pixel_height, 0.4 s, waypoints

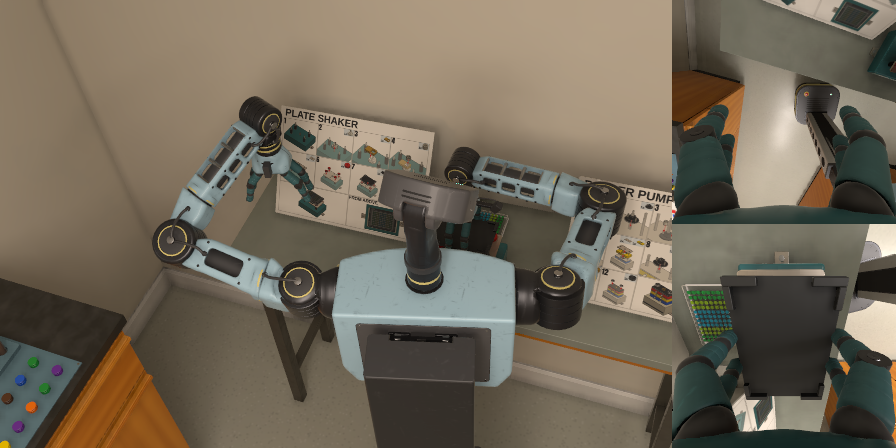R 121 1503 1270, 0 100 0, -37 0 -93, 96, tips 19 -55 131, 19 56 132, -19 56 132, -19 -56 132. L -288 1293 1255, 0 100 0, 99 0 -13, 112, tips 19 66 131, 19 -66 131, -19 -66 131, -19 66 131. Base. Camera 1638, -9 75 66, 99 12 0

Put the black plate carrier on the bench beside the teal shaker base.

R427232136500500500485t500525501i500463500m500464500r500537500 L278190344 B500500500
